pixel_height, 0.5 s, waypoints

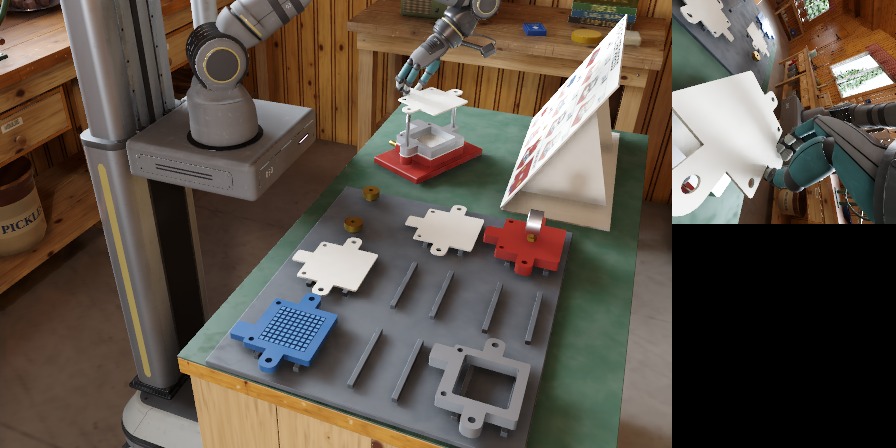R 152 519 1294, -29 93 21, -77 -10 -63, 22, tips 13 20 104, 18 55 106, 4 54 105. Base. Camera 657, 0 55 84, 100 1 0

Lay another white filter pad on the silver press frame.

R409092130495500495485t501514496i499489497m499499500
